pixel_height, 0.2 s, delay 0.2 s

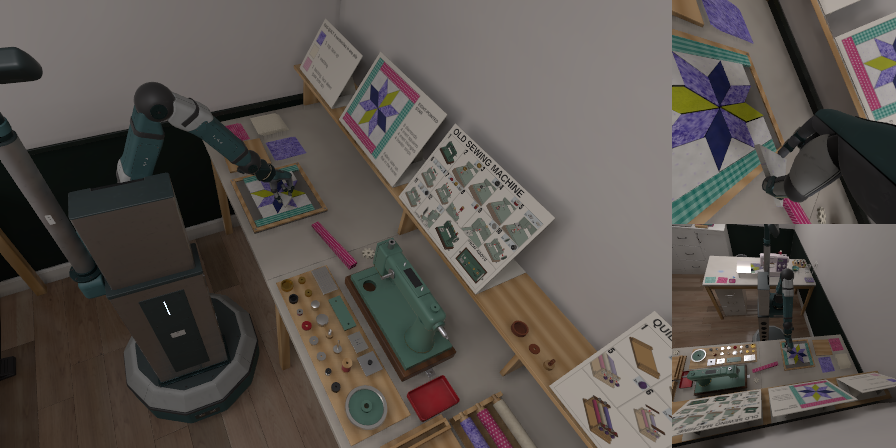R -110 1132 1113, 19 96 -19, 68 1 73, 19, tips 15 22 124, 15 68 126, 7 44 68. Base. Camera 1247, 5 75 66, 100 -7 0

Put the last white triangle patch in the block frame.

R284195116500500500485t500506499i501494499m500500500 B561500498
